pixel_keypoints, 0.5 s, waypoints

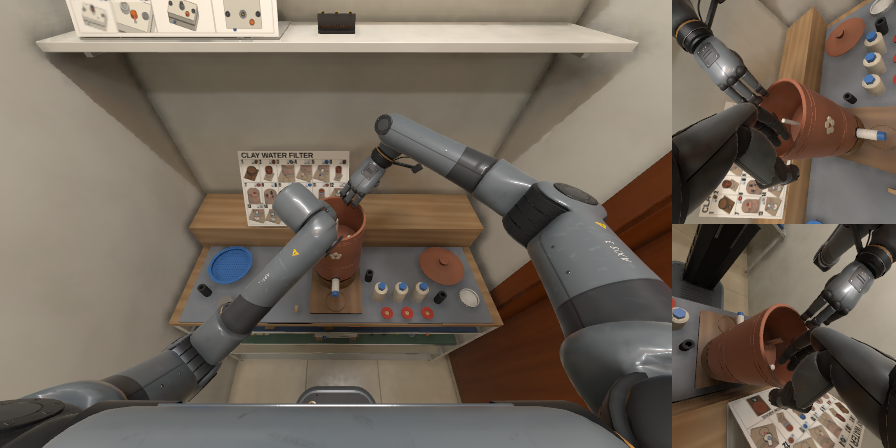R 71 -83 708, -17 35 92, -69 62 -36, 39, tips 16 19 123, 26 75 125, 6 75 124, -15 75 121. L -56 23 619, -34 49 81, -65 50 -57, 40, tips 17 -19 123, 26 -75 124, 6 -75 124, -13 -40 66. Base. Head 0 50. Camera 873, 0 -64 -77

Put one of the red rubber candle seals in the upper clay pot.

R546425458538448468523466462t501498500i500503500m500503500r500503500 L491481434468523451487504454t500503500i500497500m500497500r500500500 B500500500 E501500
